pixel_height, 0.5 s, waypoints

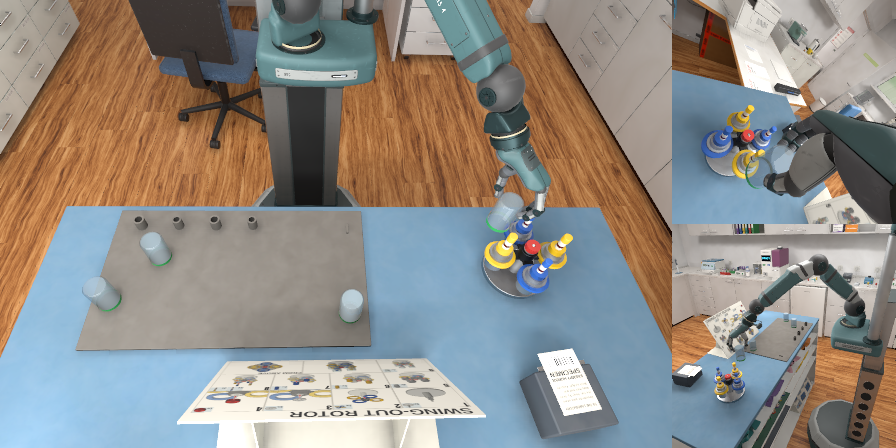R 377 619 487, -1 100 0, 67 0 -75, 41, tips 15 19 124, 22 75 125, 4 76 125. Base. Camera 862, 3 83 56, 100 -4 0

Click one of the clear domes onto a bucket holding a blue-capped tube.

R546193227500486499486t501522495i499486497m500490497 B500500500
